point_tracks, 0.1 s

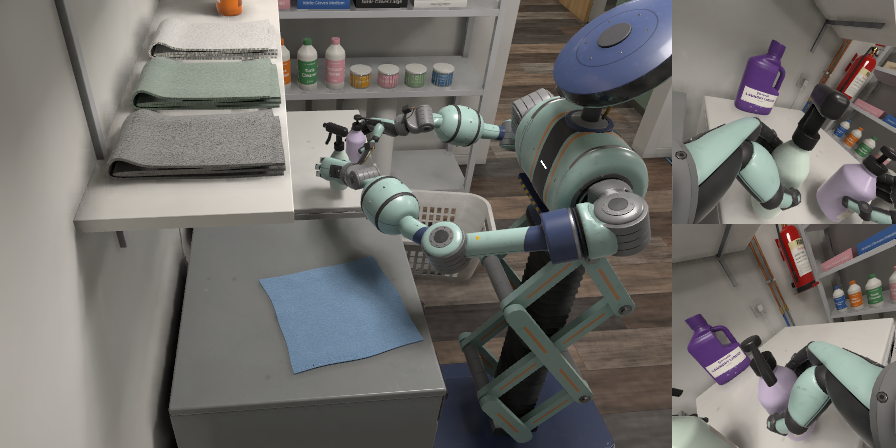R 59 -244 1807, -73 68 -6, -55 -53 64, 52, tips 15 13 124, 21 79 126, 3 81 125, -13 79 121. L 8 -170 1703, 18 -12 98, 98 14 -16, 48, tips 15 -15 125, 20 -77 125, 3 -78 126, -13 -76 121. Camera 1036, 2 -78 -62
0: (382.9, 116.7, 1.814)
1: (361.3, 148.5, 1.784)
2: (347.8, 138.0, 1.830)
3: (0.015, 0.013, 0.124)
4: (0.021, 0.079, 0.126)
5: (0.003, 0.081, 0.125)
6: (-0.013, 0.079, 0.121)
10: (330.0, 165.0, 1.586)
11: (349.4, 165.4, 1.698)
12: (326.4, 162.4, 1.709)
13: (0.015, -0.015, 0.125)
14: (0.020, -0.077, 0.125)
15: (0.003, -0.078, 0.126)
16: (-0.013, -0.076, 0.121)

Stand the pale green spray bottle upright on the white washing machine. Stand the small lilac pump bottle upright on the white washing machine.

0: (383.2, 116.2, 1.811)
1: (360.2, 146.9, 1.786)
2: (349.5, 138.6, 1.823)
3: (0.017, 0.046, 0.116)
4: (0.020, 0.060, 0.122)
5: (0.004, 0.070, 0.123)
6: (-0.012, 0.075, 0.121)
10: (328.5, 171.5, 1.603)
11: (345.3, 171.0, 1.715)
12: (327.4, 168.7, 1.724)
13: (0.017, -0.046, 0.116)
14: (0.020, -0.058, 0.121)
15: (0.004, -0.067, 0.123)
16: (-0.012, -0.072, 0.121)
